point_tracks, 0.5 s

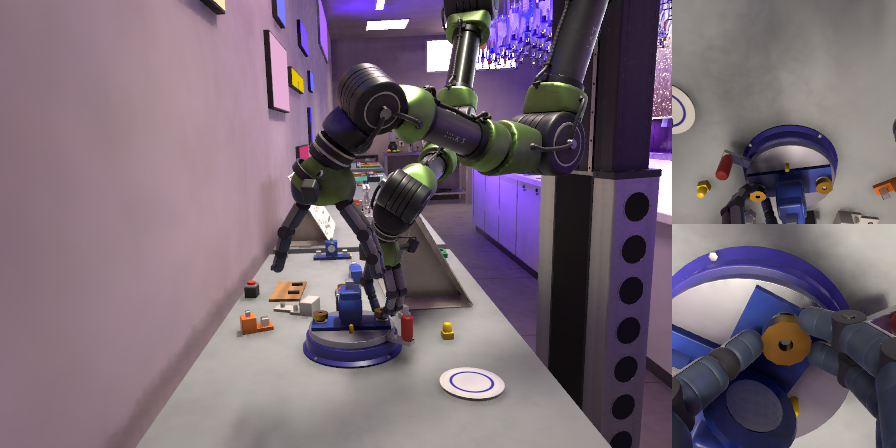R 90 162 971, 4 98 18, 54 13 -83, 23, tips 0 -21 146, 12 17 147, -12 21 147. L -13 57 705, 4 98 18, -96 -1 29, 126, tips 0 75 145, 12 -74 147, -12 -74 147. Base. Camera 415, -4 -98 -18
0: (379.7, 245.9, 0.949)
1: (374.4, 302.9, 0.988)
2: (387.8, 308.9, 0.953)
3: (0.000, -0.021, 0.146)
4: (0.012, 0.017, 0.147)
5: (-0.012, 0.021, 0.147)
10: (321.8, 178.6, 0.683)
11: (278.0, 261.4, 0.726)
12: (376.3, 265.1, 0.684)
13: (0.000, 0.075, 0.145)
14: (0.012, -0.074, 0.147)
15: (-0.012, -0.074, 0.147)
base: (0.000, 0.000, 0.000)

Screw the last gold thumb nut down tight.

0: (380.2, 246.4, 0.948)
1: (379.7, 304.2, 0.982)
2: (383.3, 308.6, 0.958)
3: (0.000, -0.013, 0.143)
4: (0.012, 0.013, 0.145)
5: (-0.012, 0.015, 0.146)
10: (321.7, 178.7, 0.683)
11: (277.9, 261.6, 0.726)
12: (376.3, 265.2, 0.684)
